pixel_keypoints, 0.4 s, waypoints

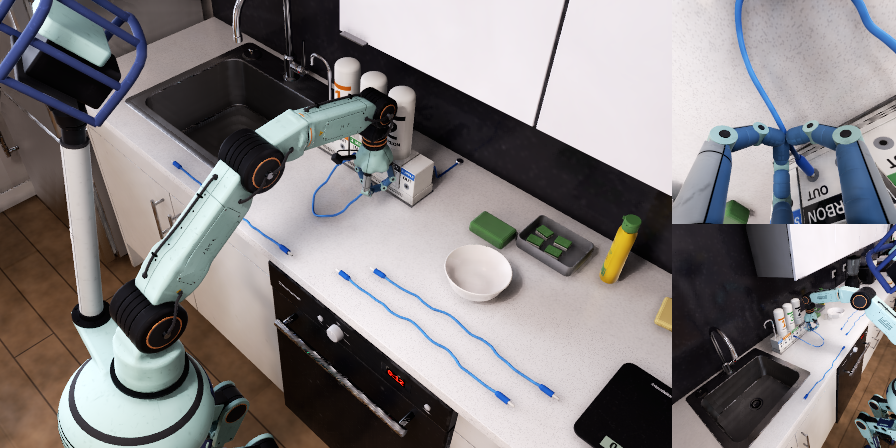R 91 -84 1664, 0 71 70, 37 -65 66, 1, tips 0 -8 132, 9 6 133, -7 0 131. Base. Camera 2080, 0 -71 -71

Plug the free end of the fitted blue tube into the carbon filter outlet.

R538393501534451502536446499t500508494i487492489m512497491 B500500500
